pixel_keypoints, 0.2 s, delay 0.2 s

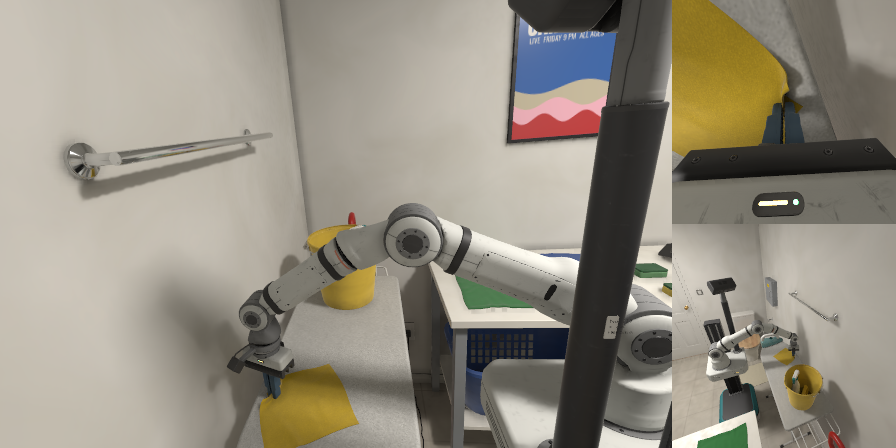R -149 401 777, 9 95 30, -89 -6 45, 3. Camera 1492, -9 -95 -30

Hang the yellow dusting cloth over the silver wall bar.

R429685502442749499432744504
